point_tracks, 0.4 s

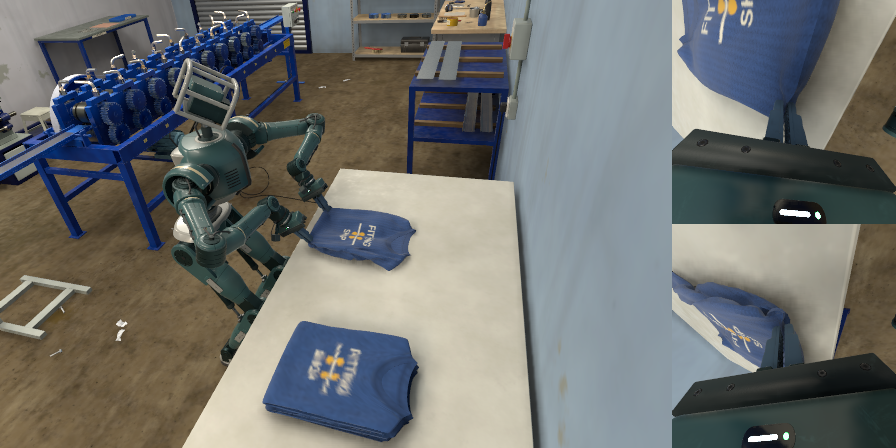R -102 53 1614, 63 55 54, -77 36 53, 5. L -39 -61 1768, 56 78 27, -76 37 54, 4. Base. Camera 1817, -7 -81 -58
0: (285.1, 219.4, 1.549)
1: (310.0, 236.2, 1.608)
2: (305.2, 238.5, 1.621)
10: (308.4, 184.2, 1.736)
11: (323.3, 209.1, 1.775)
12: (327.8, 206.8, 1.762)
base: (0.000, 0.000, 0.000)

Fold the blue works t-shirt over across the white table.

0: (278.6, 221.0, 1.562)
1: (305.9, 235.8, 1.612)
2: (302.5, 238.1, 1.624)
10: (302.0, 186.0, 1.749)
11: (320.6, 208.7, 1.778)
12: (323.8, 206.3, 1.766)
